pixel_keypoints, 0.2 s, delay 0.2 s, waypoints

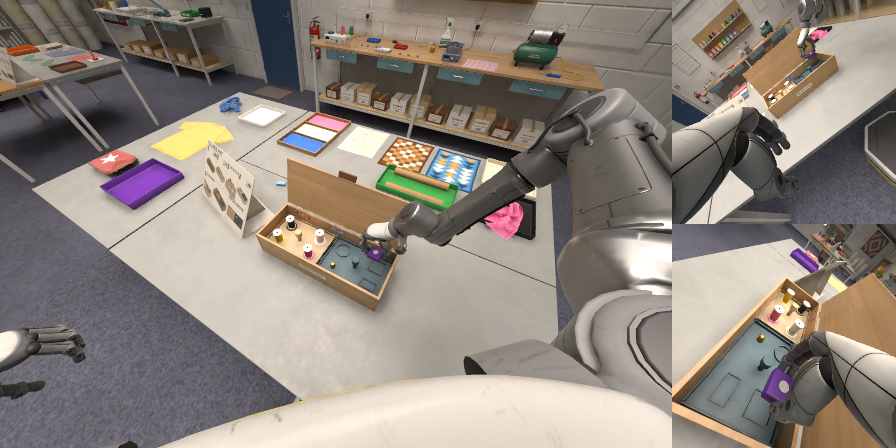R 137 100 779, 11 69 72, -83 -34 45, 44, tips 14 21 134, 26 80 135, 7 81 135, -11 46 60. L -521 271 416, 0 64 77, -55 64 -53, 42, tips 14 -21 134, 25 -80 135, 7 -80 135, -11 -81 131. Base. Head -12 50. Camera 833, 0 -64 -77

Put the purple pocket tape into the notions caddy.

R540521561546556558534549548t496511498i499494499m500495499r500500500 L144699501197744497242690504t500500500i501500500m500500500r500500500 B500500500 E500500
